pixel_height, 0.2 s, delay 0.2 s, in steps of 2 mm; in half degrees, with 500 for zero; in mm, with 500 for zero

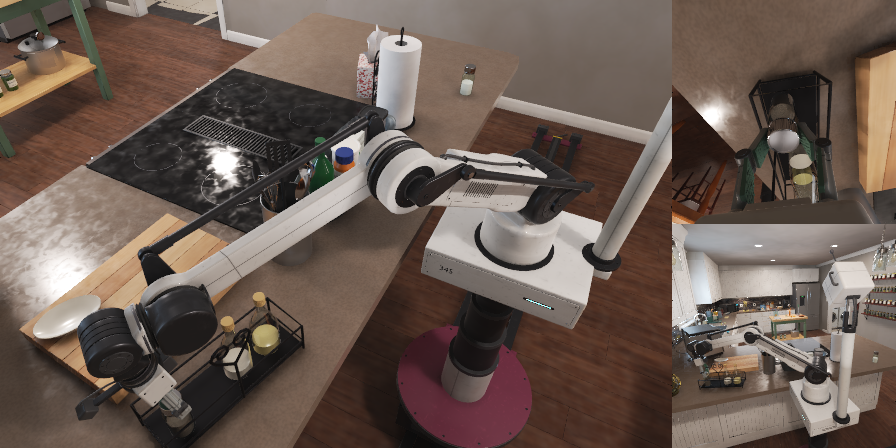R -293 853 425, 12 98 13, -74 0 67, 39. Camera 1882, 0 69 72, 100 0 0

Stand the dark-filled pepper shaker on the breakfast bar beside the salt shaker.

R172397522500500500486
